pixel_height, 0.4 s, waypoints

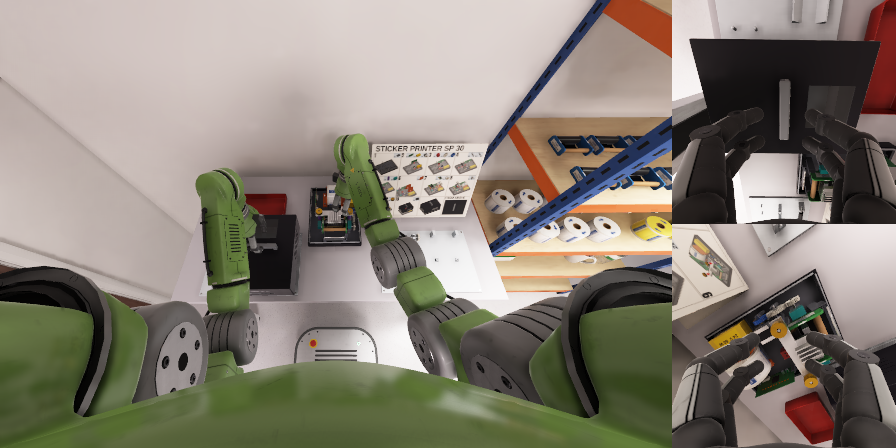R 37 665 466, -2 100 2, -46 1 -89, 51, tips 18 -34 147, 18 33 147, -18 33 147, -18 -33 147. L -253 640 313, 0 100 0, 0 0 100, 46, tips 18 31 147, 18 -31 146, -18 -31 147, -18 31 146. Base. Head 0 60. Camera 821, 0 87 50, 100 0 0

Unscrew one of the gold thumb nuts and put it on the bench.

R349203150498446498502t500499500i500502500m500502500r500498500 L255238182500500500501t500500500i500499500m500499500r500500500 B500500500
